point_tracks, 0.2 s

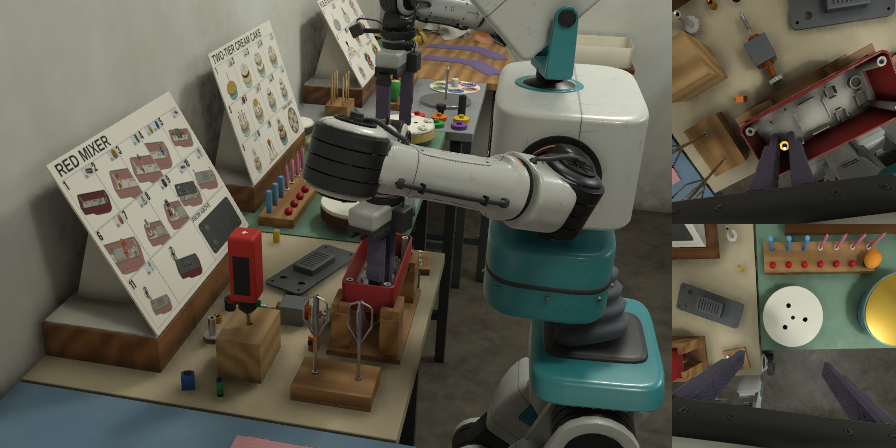R 119 -195 1653, -1 91 41, 39 -38 84, 128. L 70 111 1301, -1 91 41, 55 -34 76, 14. Base. Camera 1549, 1 -91 -41
0: (395.6, 69.1, 1.603)
1: (380.8, 137.8, 1.591)
2: (404.7, 117.6, 1.715)
10: (381.3, 224.3, 1.251)
11: (384.0, 288.0, 1.314)
12: (373.3, 296.5, 1.288)
base: (0.000, 0.000, 0.000)

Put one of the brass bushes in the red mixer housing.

0: (395.5, 69.2, 1.603)
1: (380.7, 137.9, 1.591)
2: (404.6, 117.6, 1.715)
10: (381.3, 224.3, 1.251)
11: (386.4, 286.2, 1.319)
12: (370.9, 298.5, 1.282)
